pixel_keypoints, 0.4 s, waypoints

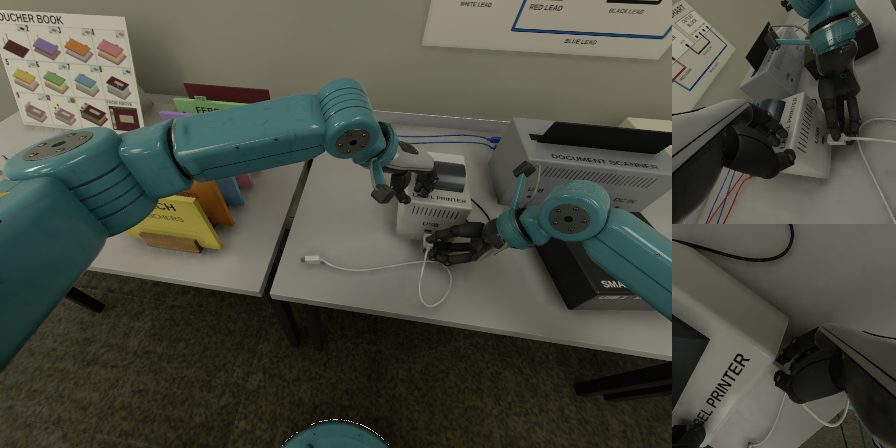R 184 30 534, -88 -4 47, 34 65 68, 3, tips 18 53 118, 25 73 125, 3 71 124. L 124 -45 497, 7 58 81, -87 43 -23, 22, tips 18 -51 120, 21 -89 125, 4 -87 125. Base. Head 0 52. Camera 494, 0 -62 -79

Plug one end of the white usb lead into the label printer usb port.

R663526504592516508593523500t500522486i498485497m502486494 L577389523554475514575460518t500500500i500500500m501490501
